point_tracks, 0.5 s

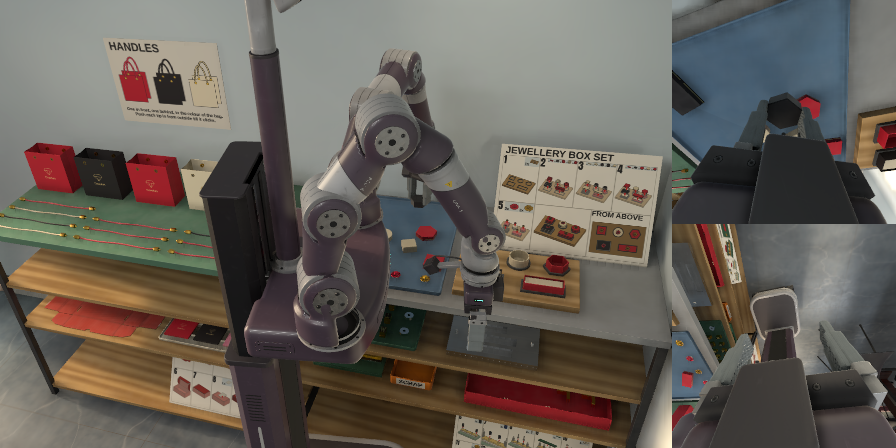R 269 198 1222, 6 82 57, -15 57 -81, 94. L 251 -81 1890, 5 82 57, 74 36 -58, 44. Base. Camera 1122, -6 -82 -57
0: (477.6, 276.9, 1.154)
1: (472.3, 305.0, 1.268)
2: (474.0, 345.9, 1.176)
10: (419.4, 161.2, 1.821)
11: (427.1, 199.6, 1.872)
12: (409.9, 192.6, 1.908)
base: (0.000, 0.000, 0.000)

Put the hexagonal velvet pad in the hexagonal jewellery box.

0: (477.6, 277.0, 1.154)
1: (472.3, 305.0, 1.268)
2: (474.0, 346.0, 1.176)
10: (444.8, 176.2, 1.746)
11: (451.9, 215.9, 1.795)
12: (434.6, 208.6, 1.831)
